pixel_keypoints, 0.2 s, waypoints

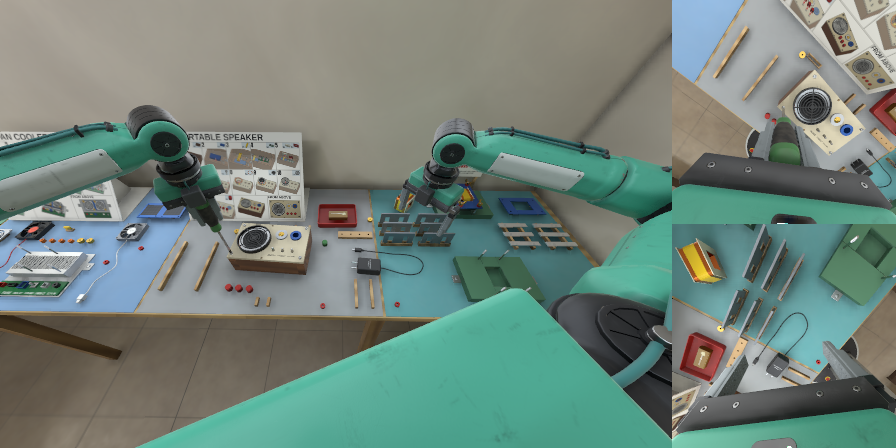R 222 -17 584, 0 66 75, 64 58 -50, 110. L -298 -16 530, -3 63 77, 86 -37 34, 29. Base. Head -20 49. Camera 613, 0 -66 -75

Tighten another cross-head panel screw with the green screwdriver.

R599434500 L349430505380489490371489521 B500500500 E500500
